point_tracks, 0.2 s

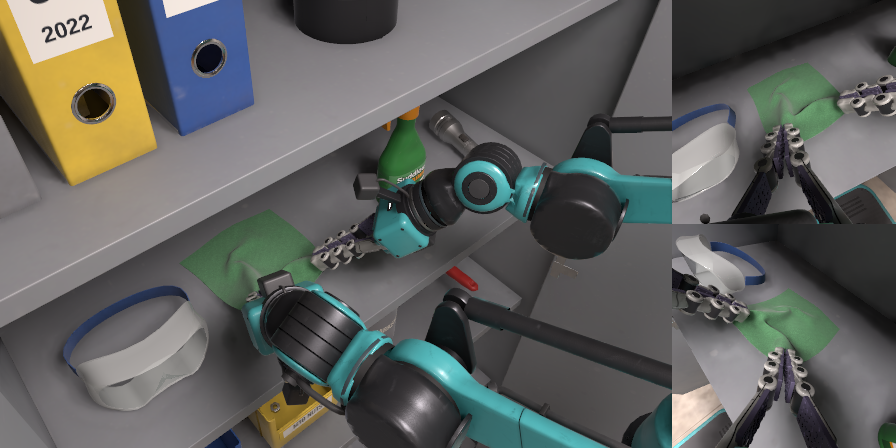R -14 44 810, -72 37 59, 18 -71 68, 2. L -95 98 759, -31 0 95, 90 -32 30, 1. Camera 1773, 0 -69 -72
0: (392.6, 222.0, 0.740)
1: (323.4, 260.9, 0.802)
2: (326.5, 248.8, 0.817)
10: (282.8, 313.2, 0.645)
11: (269.2, 296.3, 0.762)
12: (253.6, 302.3, 0.756)

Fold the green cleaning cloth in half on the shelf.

0: (429.5, 210.1, 0.700)
1: (349.2, 248.7, 0.758)
2: (352.0, 235.4, 0.774)
10: (317.7, 309.9, 0.602)
11: (293.2, 285.9, 0.717)
12: (278.0, 292.0, 0.710)
